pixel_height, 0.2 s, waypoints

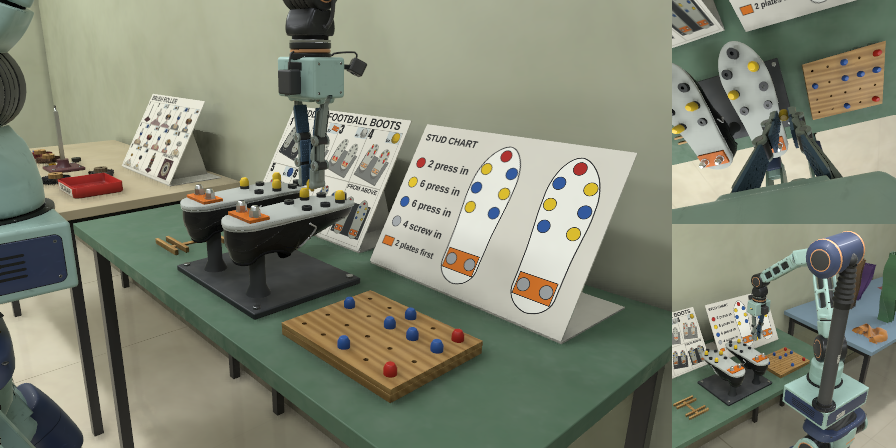R -40 197 905, -1 100 0, 65 0 -76, 16. Base. Camera 404, 0 30 95, 100 0 0

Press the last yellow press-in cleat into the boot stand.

R306176196501500500484 B500500500
